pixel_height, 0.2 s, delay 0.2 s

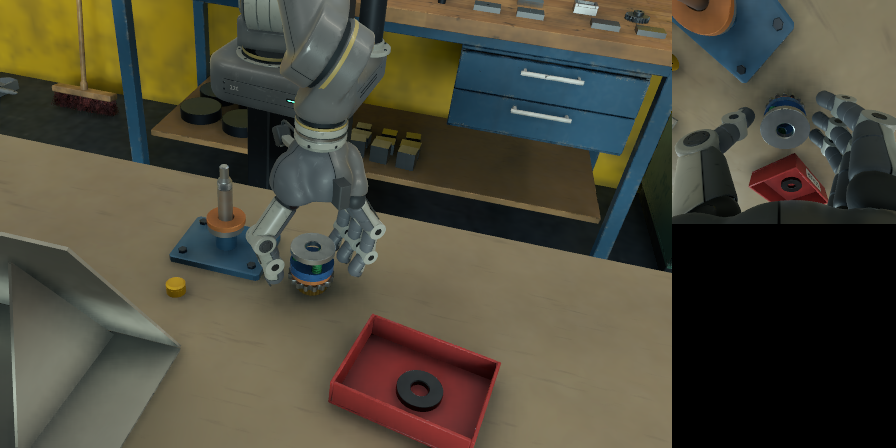R 9 517 628, 0 100 0, 88 0 48, 80, tips 0 -53 176, 30 50 178, 0 50 178, -30 50 178. Camera 565, 5 59 81, 100 -8 0

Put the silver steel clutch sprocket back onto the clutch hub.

R308269027500500500499t500501500i500500500m500500500r500499500
